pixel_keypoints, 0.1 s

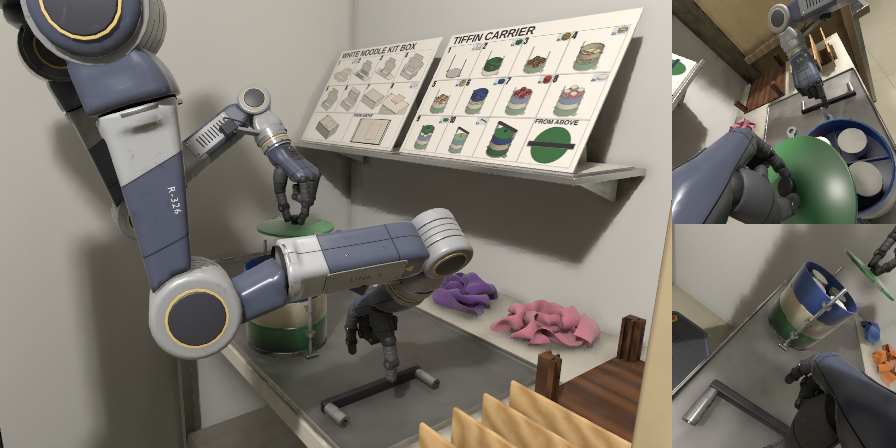R 52 205 755, 0 97 23, -55 -20 81, 54, tips 15 -1 125, 15 95 126, 6 43 74, -10 40 66, -22 39 60. L -80 -15 968, -2 97 25, -83 -15 54, 9, tips 15 -30 124, 16 -63 126, 7 -45 63, -10 -43 56, -22 -42 51. Base. Camera 1240, 0 -97 -23

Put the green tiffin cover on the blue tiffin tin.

R535588500550716498518684503t500500500i500500500m500500500r500500499l500500500 L453399455448495454456497459t501489497i501511497m500500500r500500500l501500500 B500500500
